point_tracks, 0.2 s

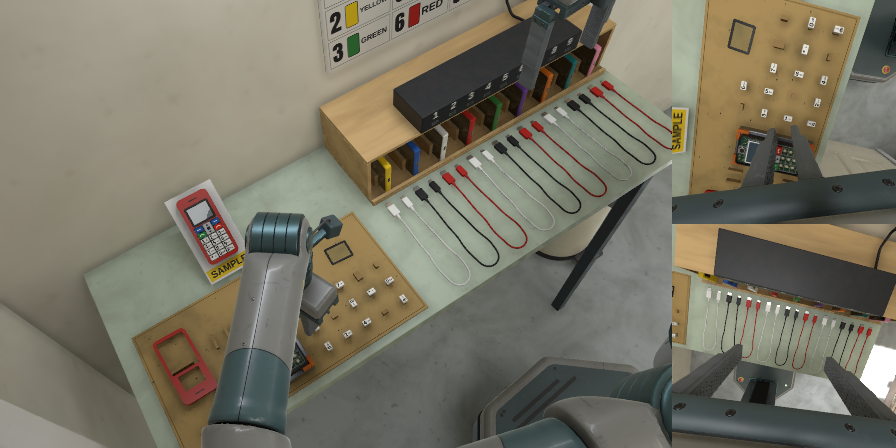R 348 -258 873, 7 53 85, 80 -54 27, 128. L -54 158 910, 6 53 85, 81 47 -35, 22. Base. Camera 904, -7 -53 -85
0: (581.3, -10.1, 0.772)
1: (524.7, 80.0, 0.853)
2: (590.2, 36.1, 0.893)
10: (292.6, 288.6, 0.808)
11: (312.2, 327.3, 0.902)
12: (291.7, 313.3, 0.917)
base: (0.000, 0.000, 0.000)

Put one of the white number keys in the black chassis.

0: (581.3, -10.2, 0.771)
1: (524.6, 79.9, 0.853)
2: (590.1, 35.9, 0.893)
10: (299.0, 288.9, 0.818)
11: (315.4, 330.1, 0.909)
12: (301.0, 310.7, 0.929)
